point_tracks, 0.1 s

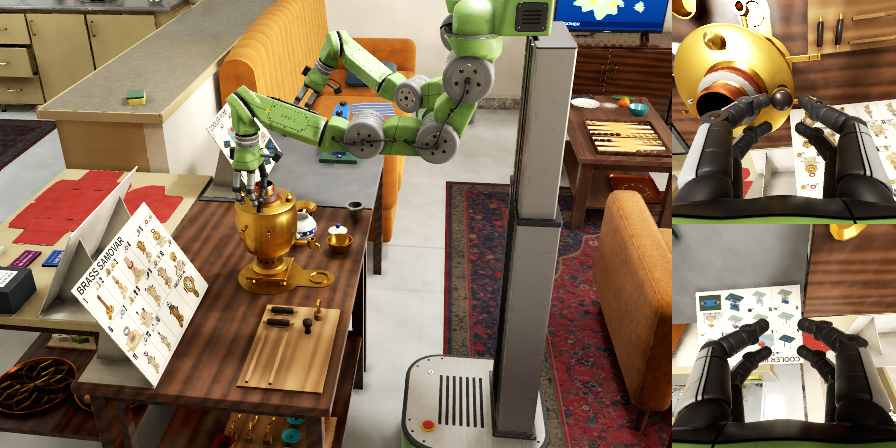R -118 -390 2300, -49 70 51, -20 48 -85, 30, tips 18 -23 147, 18 23 146, -18 23 147, -18 -23 146. L -221 -72 1809, 1 87 49, -27 47 -84, 29, tips 18 23 147, 18 -22 146, -18 -22 147, -18 22 147. Base. Camera 1111, -2 -87 -49
0: (316.9, 76.9, 2.238)
1: (301.3, 103.6, 2.321)
2: (297.7, 108.6, 2.278)
3: (0.018, -0.023, 0.147)
4: (0.018, 0.023, 0.146)
5: (-0.018, 0.023, 0.147)
6: (-0.018, -0.023, 0.146)
10: (247.4, 153.5, 1.750)
11: (247.2, 199.9, 1.788)
12: (254.2, 191.6, 1.829)
13: (0.018, 0.023, 0.147)
14: (0.018, -0.022, 0.146)
15: (-0.018, -0.022, 0.147)
16: (-0.018, 0.022, 0.147)
base: (0.000, 0.000, 0.000)

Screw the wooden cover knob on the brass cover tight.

0: (316.9, 76.9, 2.239)
1: (301.4, 103.6, 2.322)
2: (297.8, 108.6, 2.279)
10: (247.2, 152.4, 1.745)
11: (249.6, 199.7, 1.779)
12: (251.3, 190.0, 1.828)
14: (0.018, -0.030, 0.147)
16: (-0.018, 0.023, 0.147)
